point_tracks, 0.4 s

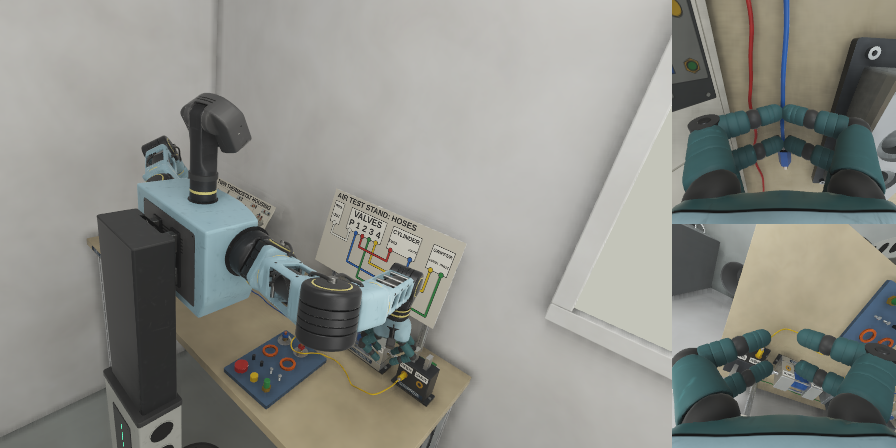R 115 325 913, -15 91 39, -97 -22 14, 22, tips 19 -19 109, 19 19 109, -19 19 109, -19 -19 109. L -559 130 1611, -15 91 39, -62 22 -75, 0, tips 19 5 111, 19 -9 110, -19 -8 110, -19 7 110. Base. Camera 856, 15 -91 -39
0: (393.4, 317.9, 0.867)
1: (391.5, 360.9, 0.910)
2: (374.4, 356.2, 0.916)
3: (0.019, -0.019, 0.109)
4: (0.019, 0.019, 0.109)
5: (-0.019, 0.019, 0.109)
6: (-0.019, -0.019, 0.109)
10: (203.5, 228.2, 1.564)
11: (200.9, 254.4, 1.604)
12: (205.1, 253.1, 1.619)
13: (0.019, 0.005, 0.111)
14: (0.019, -0.009, 0.110)
15: (-0.019, -0.008, 0.110)
16: (-0.019, 0.007, 0.110)
base: (0.000, 0.000, 0.000)

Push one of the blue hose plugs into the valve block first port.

0: (393.3, 317.9, 0.867)
1: (391.5, 360.8, 0.910)
2: (374.2, 356.1, 0.916)
4: (0.019, 0.020, 0.109)
10: (203.6, 225.8, 1.560)
11: (201.0, 252.2, 1.599)
12: (205.1, 250.9, 1.614)
13: (0.019, 0.001, 0.108)
14: (0.019, -0.003, 0.107)
15: (-0.019, -0.002, 0.107)
16: (-0.019, 0.002, 0.107)
